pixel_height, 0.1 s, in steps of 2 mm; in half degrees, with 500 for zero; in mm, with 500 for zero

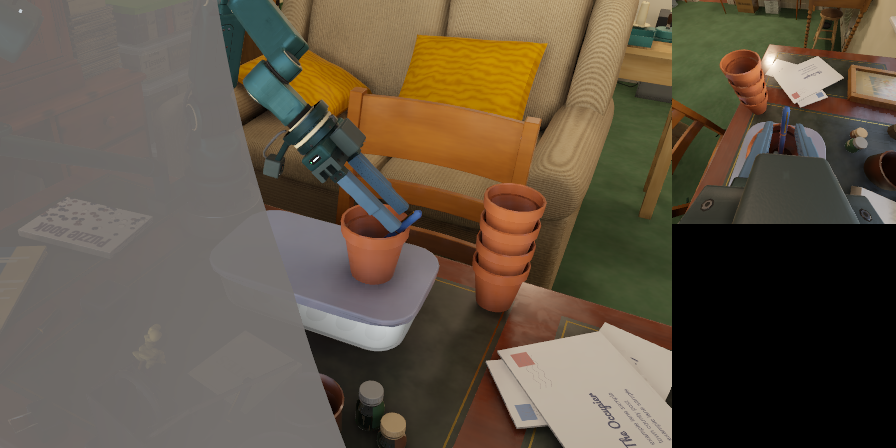R 87 407 676, 71 68 -18, -32 9 -94, 32. Camera 1362, 1 53 85, 100 -2 0

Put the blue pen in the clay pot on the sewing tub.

R392210478
